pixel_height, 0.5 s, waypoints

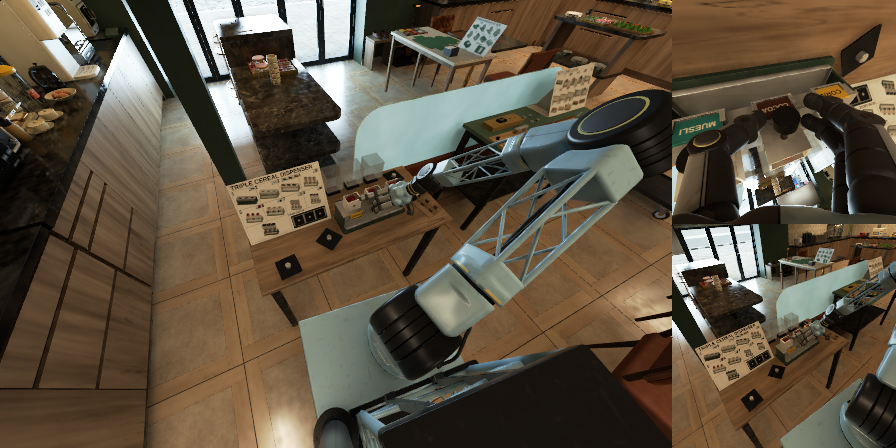R 214 791 700, -51 82 26, -83 -39 -40, 46, tips 0 -36 176, 30 34 178, 0 34 178, -30 120 161. Base. Camera 937, 0 80 60, 100 0 0

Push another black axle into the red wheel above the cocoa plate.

R381203147500500500486t500508500i500492500m500492500r500506495
